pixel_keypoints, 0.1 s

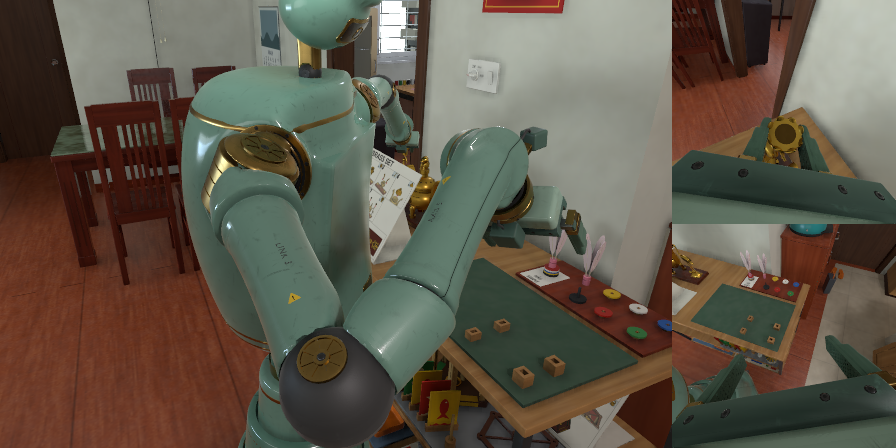R 276 23 682, 55 43 71, 77 6 -63, 110. L 255 -277 1792, 23 19 95, 96 9 -25, 36. Base. Camera 720, -1 -91 -41

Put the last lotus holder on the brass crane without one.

R669465501650518501745529501 L564370500570388503565387498 B500500500
